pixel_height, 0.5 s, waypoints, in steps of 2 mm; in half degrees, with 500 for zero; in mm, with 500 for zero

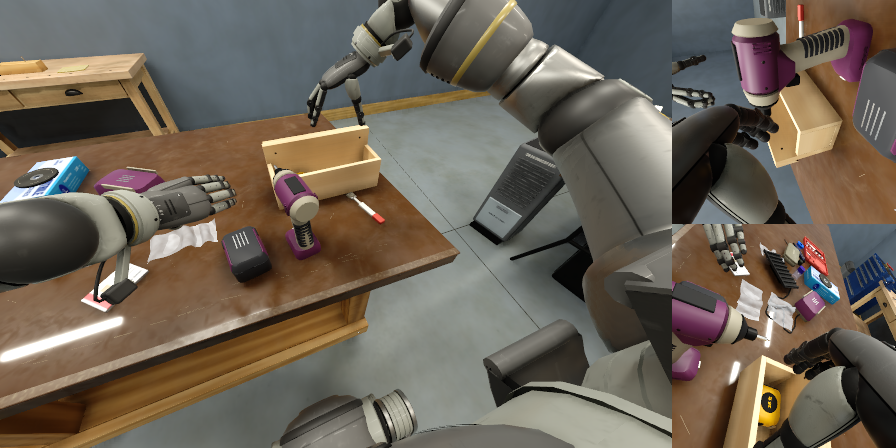R 3 194 462, 0 100 1, -100 0 -1, 81, tips 13 -10 103, 18 88 105, 3 88 106, -11 89 102, -24 87 86. L -241 273 284, -39 61 69, -87 0 -49, 81, tips 12 18 100, 18 -97 100, 3 -97 101, -11 -97 98, -24 -94 81. Camera 1329, 0 74 67, 100 0 0

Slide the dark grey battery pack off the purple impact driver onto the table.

R351105573499522499500t500500500i500500500m500500500r500501500l500501500 L196207529500500500500t500500500i500500499m500500500l500499500
